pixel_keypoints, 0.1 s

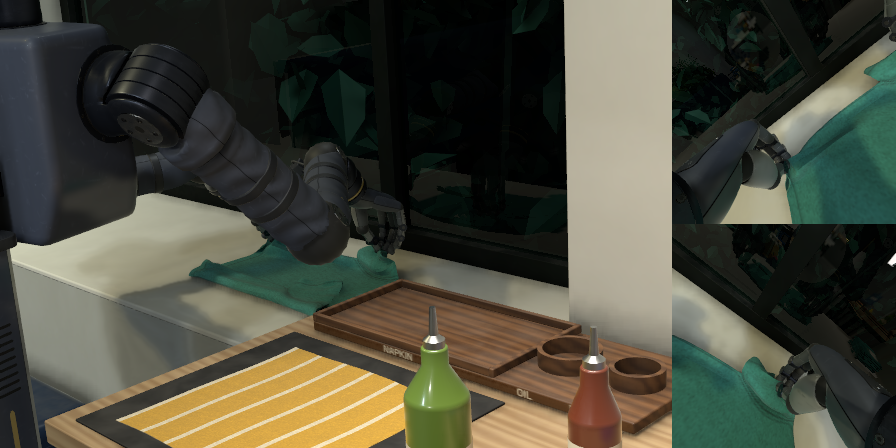R 77 43 2023, 15 93 33, 73 -33 60, 0, tips 17 47 120, 21 59 125, 4 54 124, -12 52 122, -28 53 109. L -126 25 2189, 20 90 38, -72 40 -57, 0, tips 12 -47 121, 17 -59 126, 3 -55 126, -12 -49 121, -28 -51 109. Base. Camera 652, -7 -96 -27

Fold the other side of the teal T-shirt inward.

R524434493531529494539523494t503522488i499480492m500493496r500500500l500500500 L418434498429519499437513498t508477486i502521491m501510495r500500500l500500500 B500500500
